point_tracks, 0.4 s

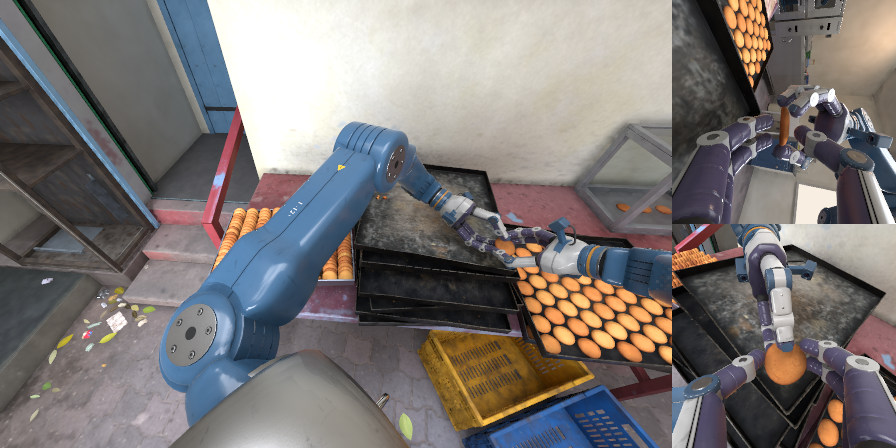R 402 50 594, -37 -11 92, 81 -53 26, 40, tips 0 -29 145, 12 25 146, -12 31 147. L 388 39 607, 71 63 -31, 11 -54 -84, 22, tips 0 20 145, 12 -19 146, -12 -19 146. Camera 1467, -2 -68 -73
0: (567.2, 255.7, 0.483)
1: (497.0, 251.2, 0.586)
2: (513.2, 237.3, 0.602)
3: (0.000, -0.029, 0.145)
4: (0.012, 0.025, 0.146)
5: (-0.012, 0.031, 0.147)
10: (453.4, 208.7, 0.643)
11: (501.9, 234.9, 0.589)
12: (490.6, 243.3, 0.624)
13: (0.000, 0.020, 0.145)
14: (0.012, -0.019, 0.146)
15: (-0.012, -0.019, 0.146)

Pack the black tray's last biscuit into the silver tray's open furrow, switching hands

0: (567.1, 255.6, 0.483)
1: (498.9, 249.4, 0.588)
2: (511.2, 238.8, 0.600)
3: (0.000, -0.024, 0.144)
5: (-0.012, 0.025, 0.146)
10: (454.1, 209.5, 0.643)
11: (501.7, 236.6, 0.592)
12: (492.5, 243.4, 0.620)
13: (0.000, 0.016, 0.145)
14: (0.012, -0.014, 0.147)
15: (-0.012, -0.014, 0.147)
